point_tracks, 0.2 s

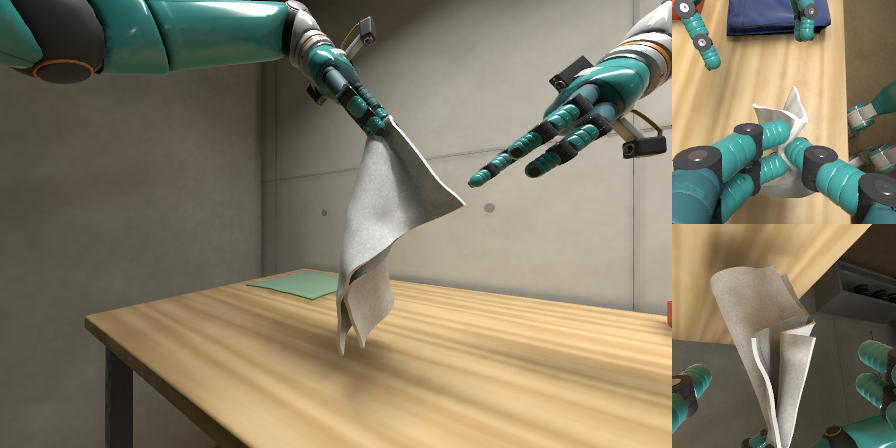R 188 -63 285, -78 62 11, -14 -1 -99, 95, tips 0 -57 146, 12 55 146, -12 55 146. L 55 -126 329, 52 79 -33, -53 0 -85, 0, tips 0 9 146, 12 -4 147, -12 -4 146. Base. Head 5 0. Camera 200, 0 -100 0
0: (595.7, 96.0, 0.272)
1: (479.6, 176.9, 0.341)
2: (533.9, 153.3, 0.228)
3: (0.000, -0.057, 0.146)
4: (0.012, 0.055, 0.146)
5: (-0.012, 0.055, 0.146)
10: (329.4, 72.4, 0.368)
11: (373.9, 124.1, 0.320)
12: (379.8, 129.1, 0.337)
13: (0.000, 0.009, 0.146)
14: (0.012, -0.004, 0.147)
15: (-0.012, -0.004, 0.146)
base: (0.000, 0.000, 0.000)
head: (0.086, -0.002)

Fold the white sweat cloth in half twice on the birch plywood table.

0: (572.3, 104.4, 0.287)
1: (462.9, 177.2, 0.357)
2: (507.7, 155.2, 0.242)
4: (0.012, 0.056, 0.146)
5: (-0.012, 0.056, 0.146)
10: (329.4, 72.1, 0.368)
11: (373.9, 123.7, 0.320)
12: (379.8, 128.7, 0.337)
13: (0.000, -0.022, 0.125)
14: (0.012, 0.023, 0.131)
15: (-0.012, 0.019, 0.132)
